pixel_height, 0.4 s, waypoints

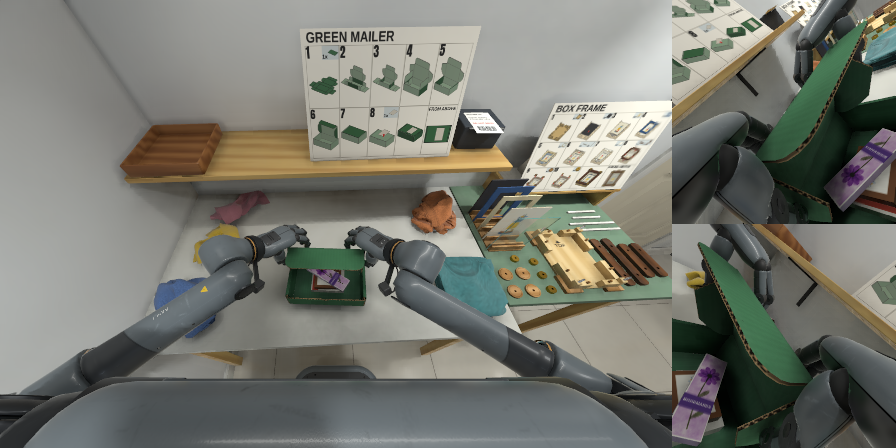R 64 569 322, -18 96 21, -63 -28 73, 49, tips 18 15 124, 27 80 125, 6 80 125, -16 80 121. L -116 567 326, 20 96 21, -67 29 -68, 48, tips 17 -15 124, 27 -80 125, 6 -79 125, -15 -79 121. Base. Head 0 53. Camera 715, 0 80 60, 100 0 0

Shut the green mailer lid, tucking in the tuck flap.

R357252144500500500499t500501500i500498499m500500500r500500500 L295251146500500500499t500500500i500503499m500500500r500500500
